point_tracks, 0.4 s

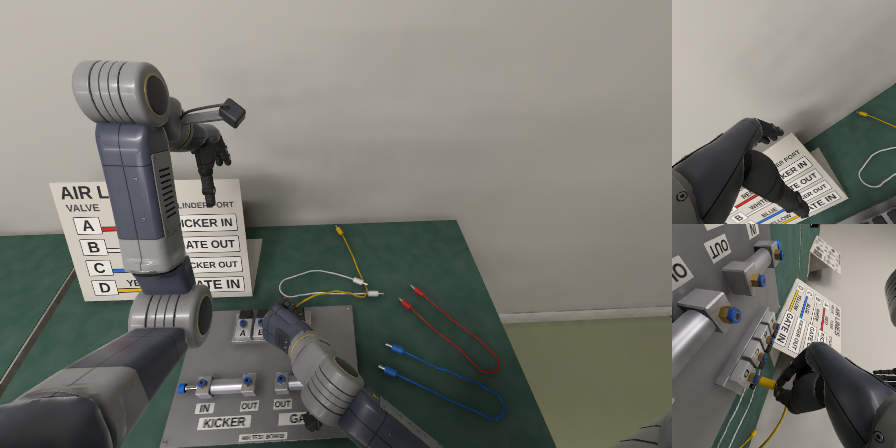R -88 188 636, 14 -20 97, -98 -13 12, 0, tips 15 38 124, 17 54 125, 6 44 72, -10 40 64, -21 39 58. L -219 -84 555, 0 68 73, 5 73 -68, 96, tips 15 12 123, 21 -106 124, 4 -106 125, -13 -107 122, -28 -104 102. Base. Camera 696, 0 -68 -74
0: (274.0, 345.0, 0.520)
1: (297.9, 312.4, 0.635)
2: (288.8, 310.8, 0.638)
3: (0.015, 0.038, 0.124)
4: (0.017, 0.054, 0.125)
5: (0.006, 0.044, 0.072)
6: (-0.010, 0.040, 0.064)
7: (-0.021, 0.039, 0.058)
10: (194.3, 116.7, 0.467)
11: (209.3, 199.0, 0.516)
12: (223.1, 159.1, 0.594)
13: (0.015, 0.012, 0.123)
14: (0.021, -0.106, 0.124)
15: (0.004, -0.106, 0.125)
16: (-0.013, -0.107, 0.122)
17: (-0.028, -0.104, 0.102)
base: (0.000, 0.000, 0.000)

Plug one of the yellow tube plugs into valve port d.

0: (274.7, 346.4, 0.525)
1: (298.4, 313.9, 0.640)
2: (289.3, 312.4, 0.642)
3: (0.015, 0.041, 0.123)
4: (0.017, 0.051, 0.124)
5: (0.006, 0.044, 0.069)
6: (-0.010, 0.041, 0.061)
7: (-0.021, 0.040, 0.055)
10: (194.3, 116.8, 0.467)
11: (209.2, 199.1, 0.516)
12: (223.0, 159.2, 0.595)
